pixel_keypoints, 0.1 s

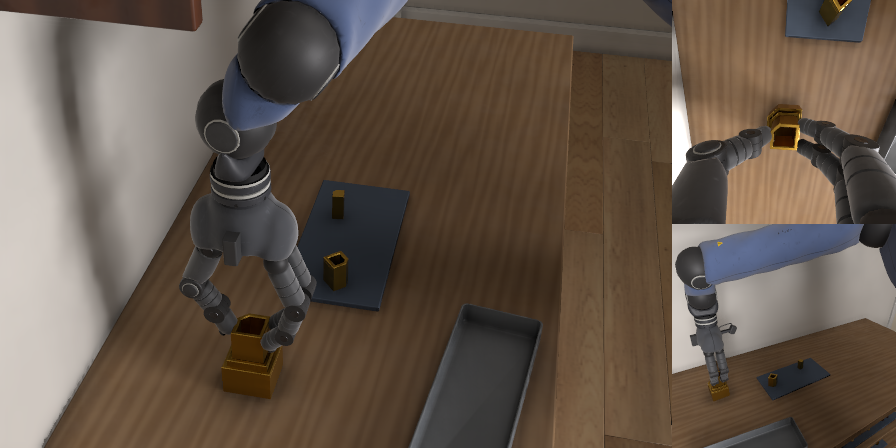R -95 109 1080, 0 79 61, 98 13 -16, 30, tips 0 -26 176, 15 26 178, -15 26 178. Camera 833, 1 -79 -61

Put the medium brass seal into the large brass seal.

R409521502399644501430651503t500516494i500486496m500486496
